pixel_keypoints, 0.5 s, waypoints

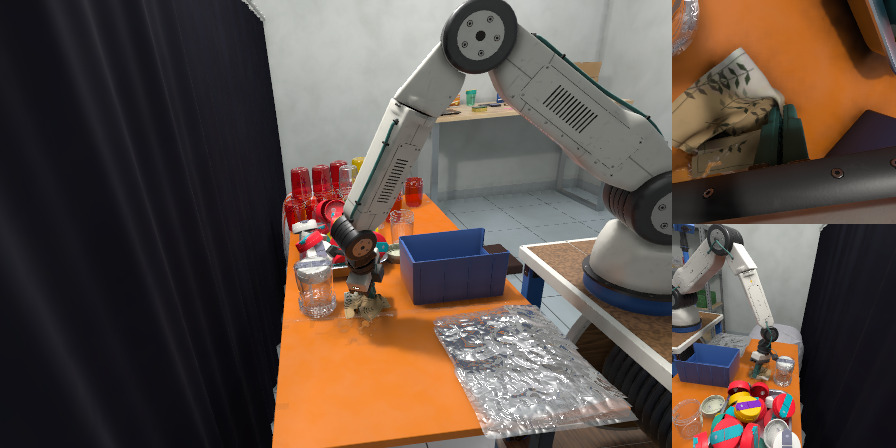R 90 177 970, 23 67 70, 33 -74 59, 2. Camera 564, -8 -92 -39

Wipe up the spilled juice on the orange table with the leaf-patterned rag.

R525553521533598520535591515
